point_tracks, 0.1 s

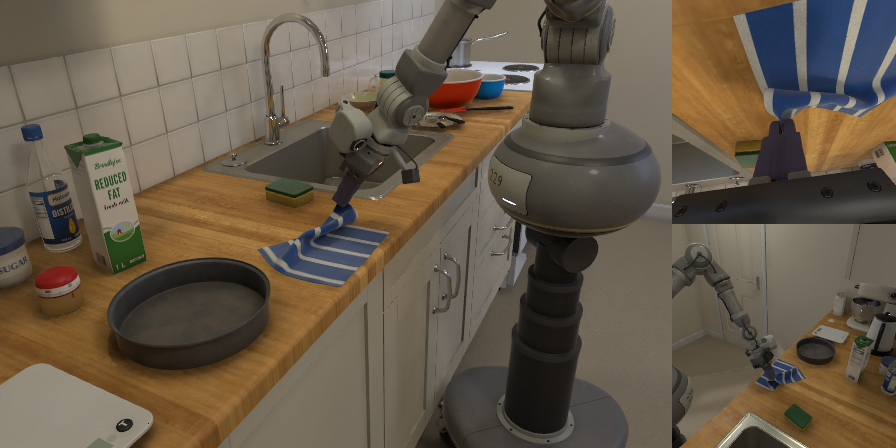R 12 -51 1043, -44 68 58, -45 39 -80, 3. Camera 1380, -4 -90 -43
0: (371.7, 148.1, 0.973)
1: (344.0, 194.0, 1.052)
2: (338.8, 198.3, 1.034)

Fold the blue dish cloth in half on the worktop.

0: (386.4, 166.1, 0.977)
1: (353.5, 206.2, 1.058)
2: (347.8, 211.3, 1.038)
